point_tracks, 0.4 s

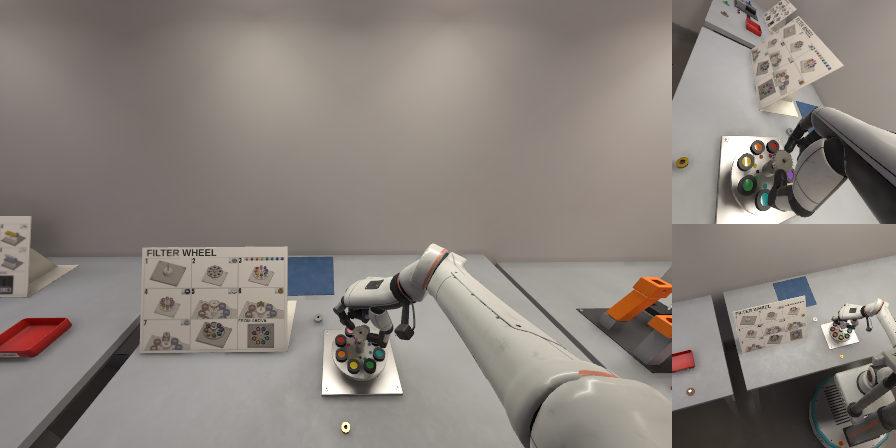R 66 286 582, 0 88 47, -82 -27 51, 20, tips 24 38 155, 24 96 156, 9 63 91, -14 60 82, -31 59 74. Base. Camera 629, 0 -88 -47
0: (362.9, 299.9, 0.526)
1: (367.1, 337.3, 0.572)
2: (353.7, 329.3, 0.592)
3: (0.024, 0.038, 0.155)
4: (0.024, 0.096, 0.156)
5: (0.009, 0.063, 0.091)
6: (-0.014, 0.060, 0.082)
7: (-0.031, 0.059, 0.074)
base: (0.000, 0.000, 0.000)

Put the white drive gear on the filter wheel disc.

0: (362.8, 301.2, 0.527)
1: (364.4, 336.9, 0.576)
2: (356.0, 331.8, 0.589)
3: (0.024, 0.042, 0.154)
4: (0.025, 0.092, 0.155)
6: (-0.015, 0.060, 0.081)
7: (-0.030, 0.059, 0.074)
